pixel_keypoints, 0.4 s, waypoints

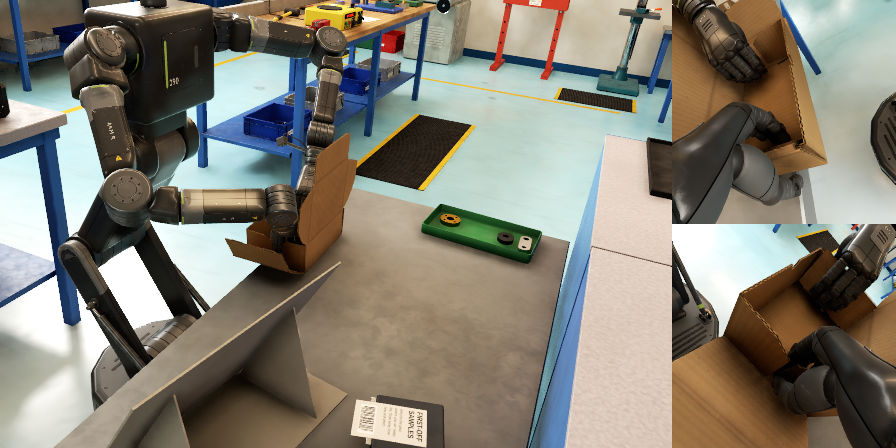R -130 88 1460, -8 89 44, 17 -42 89, 0, tips 19 45 121, 20 58 125, 4 54 123, -12 54 122, -28 56 109. L -91 -24 1648, -10 87 48, 15 -47 87, 46, tips 15 -19 124, 21 -75 125, 4 -85 125, -13 -98 121, -28 -104 103. Base. Camera 776, 8 -88 -46

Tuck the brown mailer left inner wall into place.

R446494505442564504445558504t500519491i500485495m500496499r500500500l500500500 L472429500470482498464497502t500496500i500506500m500504500r500502500l500500500 B500500500
